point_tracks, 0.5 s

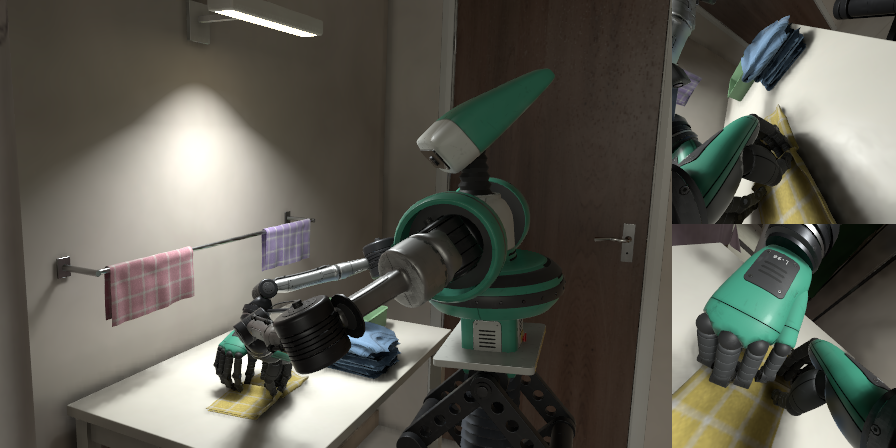R -217 368 1380, -3 99 13, -48 10 -87, 20, tips 15 27 124, 21 62 125, 4 62 125, -12 61 122, -28 64 109. L -141 377 1345, -19 94 29, -48 16 -86, 0, tips 17 -45 119, 21 -59 123, 4 -60 123, -13 -61 122, -28 -63 109. Base. Camera 1414, 1 -99 -15
0: (241.8, 332.1, 1.364)
1: (246.4, 379.6, 1.397)
2: (235.8, 385.3, 1.362)
3: (0.015, 0.027, 0.124)
4: (0.021, 0.062, 0.125)
5: (0.004, 0.062, 0.125)
6: (-0.012, 0.061, 0.122)
7: (-0.028, 0.064, 0.109)
10: (281.3, 343.6, 1.310)
11: (269.7, 392.4, 1.336)
12: (274.8, 388.7, 1.353)
13: (0.017, -0.045, 0.119)
14: (0.021, -0.059, 0.123)
15: (0.004, -0.060, 0.123)
16: (-0.013, -0.061, 0.122)
17: (-0.028, -0.063, 0.109)
base: (0.000, 0.000, 0.000)

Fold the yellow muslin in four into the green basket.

0: (241.9, 333.5, 1.365)
1: (244.2, 382.1, 1.391)
2: (238.2, 385.4, 1.371)
3: (0.015, 0.035, 0.124)
4: (0.021, 0.052, 0.126)
5: (0.004, 0.051, 0.126)
6: (-0.012, 0.049, 0.121)
7: (-0.027, 0.056, 0.109)
10: (281.3, 344.7, 1.310)
11: (269.7, 393.6, 1.336)
12: (274.8, 390.0, 1.353)
13: (0.020, -0.068, 0.107)
14: (0.020, -0.041, 0.117)
15: (0.005, -0.050, 0.120)
16: (-0.013, -0.055, 0.122)
17: (-0.028, -0.058, 0.109)
